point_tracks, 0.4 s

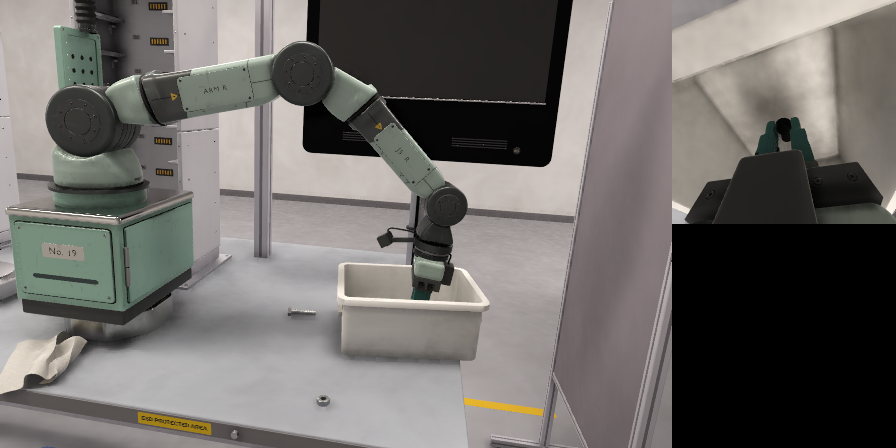R 150 175 932, -18 95 25, -13 23 -96, 21. Camera 426, 4 -97 -24
0: (429.0, 256.1, 0.903)
1: (414.4, 311.3, 0.952)
2: (414.8, 320.0, 0.913)

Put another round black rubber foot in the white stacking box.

0: (427.8, 267.2, 0.908)
1: (413.5, 323.7, 0.947)
2: (413.8, 328.2, 0.928)
